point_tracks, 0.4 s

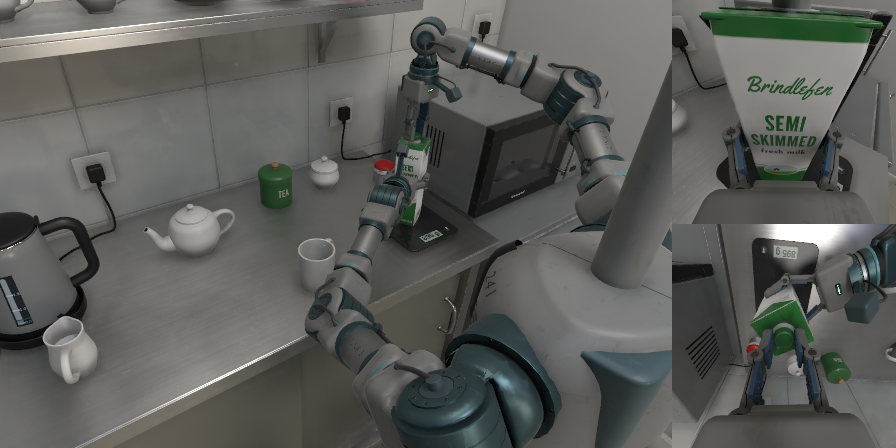R 187 -218 1115, -3 81 59, -76 36 -55, 26. L 189 -122 1188, 38 -35 86, 92 23 -31, 66. Camera 730, 3 -81 -58
0: (421.1, 81.2, 1.045)
1: (420.3, 128.7, 1.127)
2: (407.5, 133.7, 1.102)
10: (397.1, 188.1, 1.086)
11: (426.4, 178.0, 1.175)
12: (393.4, 171.1, 1.202)

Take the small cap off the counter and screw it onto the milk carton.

0: (421.4, 79.4, 1.043)
1: (416.7, 128.3, 1.120)
2: (410.9, 130.5, 1.108)
10: (397.7, 188.4, 1.085)
11: (425.2, 178.1, 1.176)
12: (395.8, 171.7, 1.199)
